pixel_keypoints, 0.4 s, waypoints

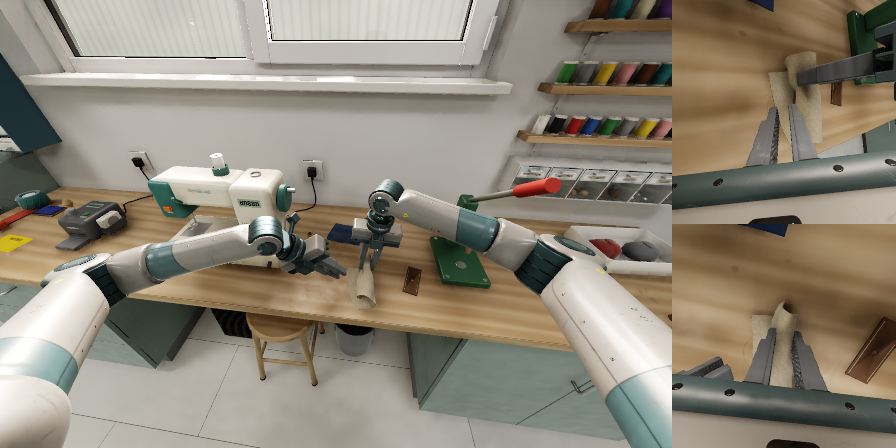R 96 128 728, -9 73 67, 99 15 -2, 22. L 9 141 681, 63 44 64, 77 -44 -46, 15. Base. Camera 589, 0 -80 -61

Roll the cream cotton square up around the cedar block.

R524524518519563517529564512 L488566478509579521503582507 B500500500
